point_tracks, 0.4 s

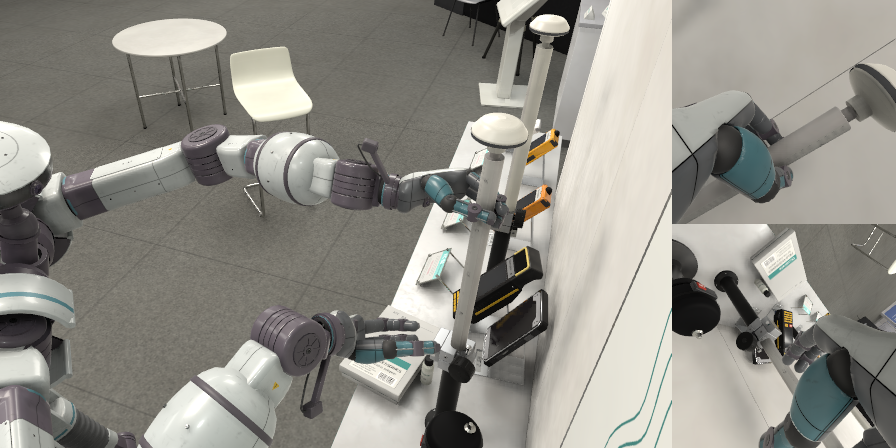R 136 195 923, 99 3 13, -13 3 99, 95, tips 21 1 153, 30 116 155, 6 116 154. L 254 -16 906, 55 51 -66, -83 33 -44, 0, tips 21 -51 150, 30 -74 155, 6 -67 153. Camera 1160, 0 -80 -60
0: (345.5, 339.4, 0.907)
1: (426.6, 346.5, 0.866)
2: (407.4, 333.9, 0.980)
3: (0.021, 0.001, 0.153)
4: (0.030, 0.116, 0.155)
5: (0.006, 0.116, 0.154)
10: (439.9, 180.2, 0.985)
11: (485.2, 215.4, 0.902)
12: (493.8, 211.4, 0.910)
13: (0.021, -0.051, 0.150)
14: (0.030, -0.074, 0.155)
15: (0.006, -0.067, 0.153)

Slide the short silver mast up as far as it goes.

0: (353.0, 381.9, 0.941)
1: (430.0, 366.6, 0.924)
2: (403.9, 365.9, 1.031)
10: (440.2, 165.1, 0.976)
11: (486.2, 199.2, 0.892)
12: (494.9, 195.3, 0.901)
13: (0.024, -0.070, 0.143)
14: (0.029, -0.063, 0.152)
15: (0.006, -0.065, 0.153)
